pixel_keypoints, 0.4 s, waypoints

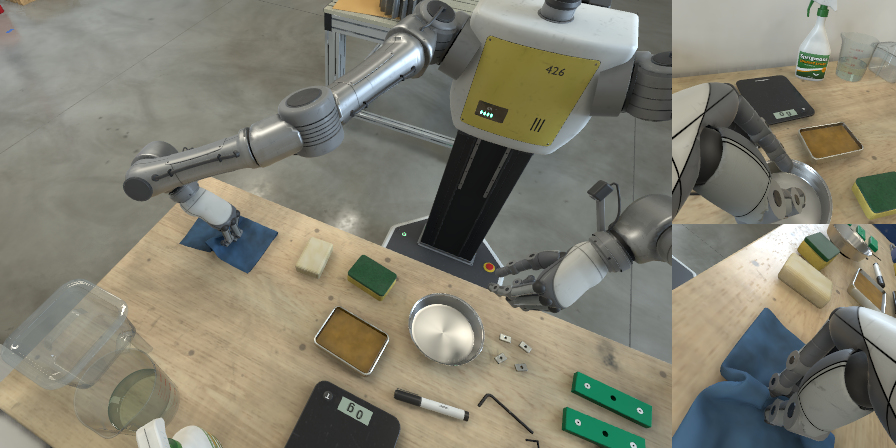R -258 24 904, -1 59 81, 91 33 -23, 0, tips 17 41 135, 26 53 135, 8 54 136, -11 51 132. L 281 96 641, -54 16 82, 56 -66 50, 8, tips 16 -33 134, 17 -68 136, 7 -47 80, -11 -43 71. Camera 759, 1 -60 -80

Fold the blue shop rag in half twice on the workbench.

R380463498389509498396513498t505538482i493480490m497488494r500500500 L736578500664571502658593498t500500500i500500500m500500500r500500500
